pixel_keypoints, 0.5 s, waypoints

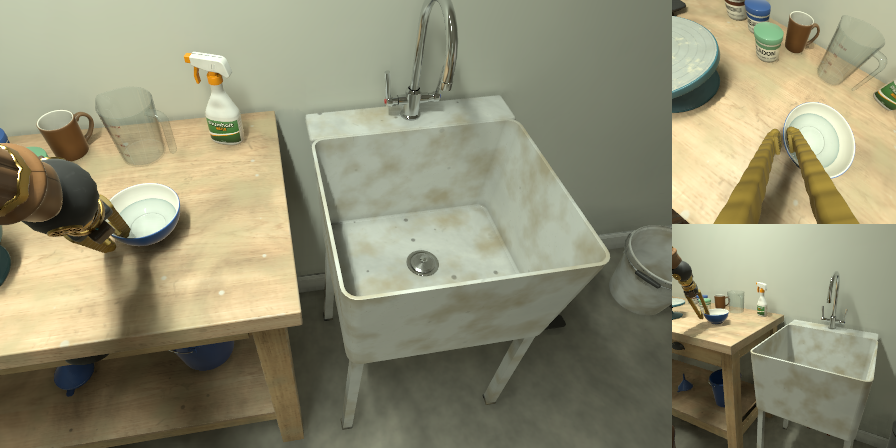R -428 21 894, -24 17 95, 64 -71 29, 11. Camera 1626, 0 -65 -76

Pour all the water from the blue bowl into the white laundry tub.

R259466454272492463280480459
